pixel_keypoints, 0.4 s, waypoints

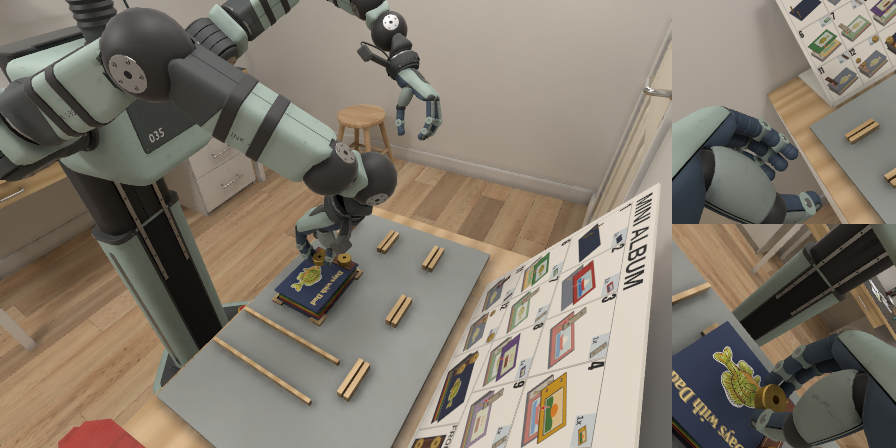R -29 57 651, 8 77 63, -86 -27 44, 18, tips 13 23 105, 20 53 105, 5 54 105, -8 36 47. L 148 -179 740, -16 94 31, -83 -30 48, 30, tips 13 -18 104, 18 -61 105, 3 -61 105, -11 -61 102. Base. Camera 534, -8 -77 -63

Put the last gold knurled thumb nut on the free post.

R476439577490523577478521560t501516495i499492497m500493497r500499501 L589264499562357501588365498t500500500i500500500m500500500r500500500 B500500500
